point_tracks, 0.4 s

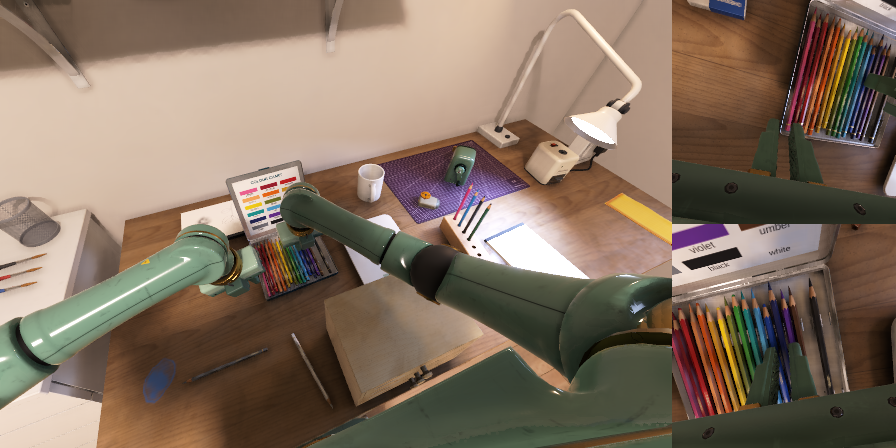R -91 56 735, -10 46 88, 91 -32 26, 12. L -191 127 605, 8 38 92, 90 -43 11, 12. Base. Head -22 50. Camera 627, 0 -64 -77
0: (300.7, 223.6, 0.629)
1: (295.6, 245.8, 0.730)
2: (307.0, 241.8, 0.739)
10: (225.0, 267.2, 0.495)
11: (255.8, 276.6, 0.607)
12: (242.3, 283.2, 0.603)
base: (0.000, 0.000, 0.000)
head: (-0.387, 0.873)

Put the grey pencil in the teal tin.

0: (299.7, 219.5, 0.616)
1: (294.6, 242.5, 0.718)
2: (306.2, 238.4, 0.727)
10: (222.0, 262.5, 0.482)
11: (254.1, 273.0, 0.594)
12: (240.2, 279.7, 0.591)
